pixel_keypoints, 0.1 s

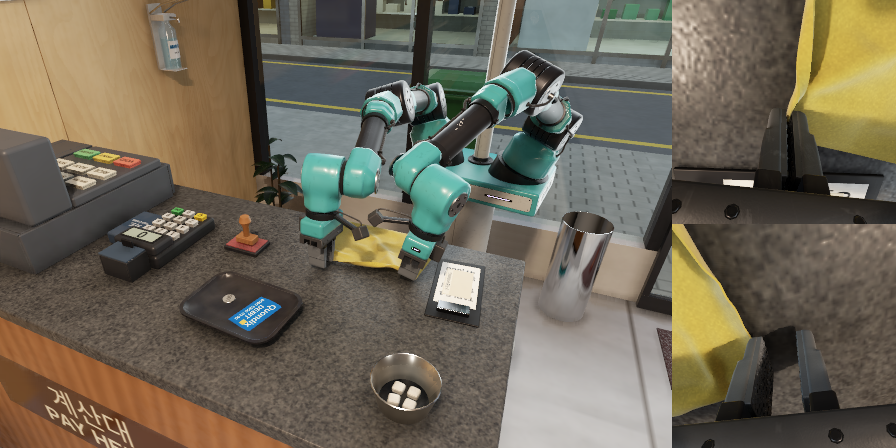R -32 72 956, -3 90 44, -47 37 -80, 22. L 150 95 903, -22 79 57, 43 -45 79, 2. Camera 1423, -1 -87 -50

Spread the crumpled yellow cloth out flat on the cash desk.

R488472507492539510483553511 L591498500573564497571570503
